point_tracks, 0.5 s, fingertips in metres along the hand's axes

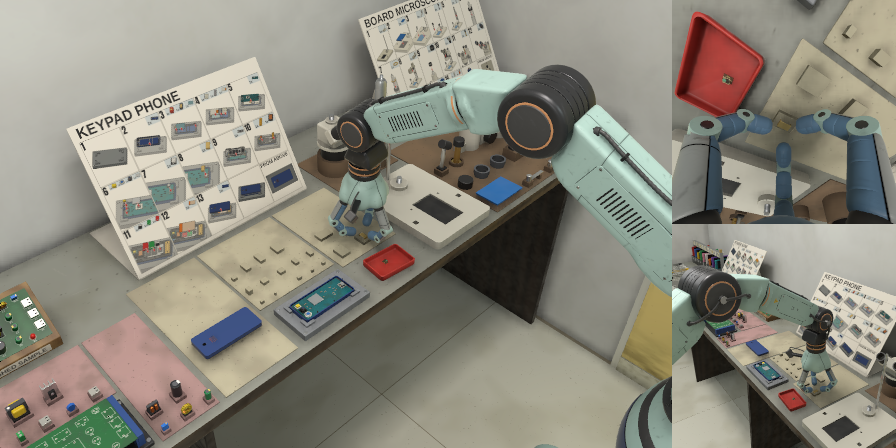R 55 16 1331, 2 75 67, -68 -48 55, 30, tips 0 -23 132, 20 11 133, -20 11 133. Camera 866, 0 -78 -63
0: (363.2, 183.8, 1.251)
1: (371.5, 237.4, 1.317)
2: (353.9, 225.3, 1.345)
3 thumb: (0.000, -0.023, 0.132)
4 index: (0.020, 0.011, 0.133)
5 middle: (-0.020, 0.011, 0.133)

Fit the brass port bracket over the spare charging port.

0: (363.0, 188.9, 1.259)
1: (371.2, 241.9, 1.325)
2: (353.7, 229.7, 1.353)
4 index: (0.020, 0.012, 0.133)
5 middle: (-0.020, 0.011, 0.132)
